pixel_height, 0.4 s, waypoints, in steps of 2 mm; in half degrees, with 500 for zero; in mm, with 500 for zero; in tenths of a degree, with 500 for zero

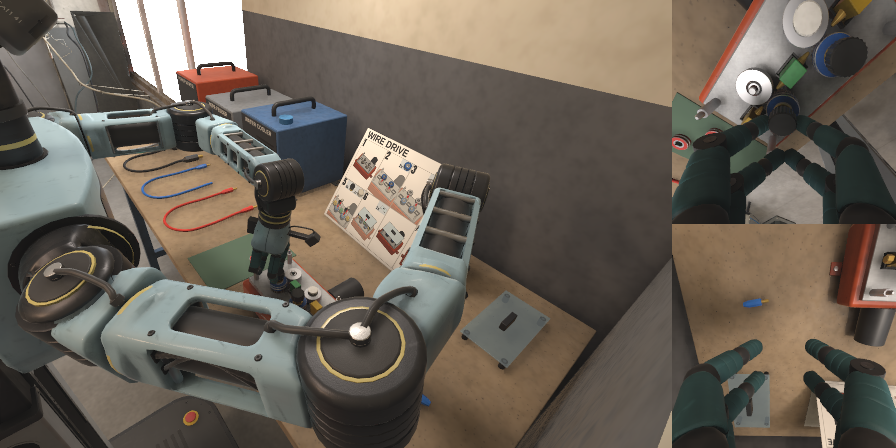R 181 454 414, -1 100 0, -67 -1 74, 40, tips 19 -28 131, 19 28 131, -19 28 131, -19 -28 131. L -112 512 533, -14 99 2, -17 0 -99, 20, tips 19 17 131, 19 -19 131, -19 -6 128, -19 7 128. Base. Camera 1456, 3 58 81, 100 -6 0

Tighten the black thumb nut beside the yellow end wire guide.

R424299501t500500500i500500500m500500500r500500500 L269266472500546500485t500491497i500514495m500502499r500497499 B500500500
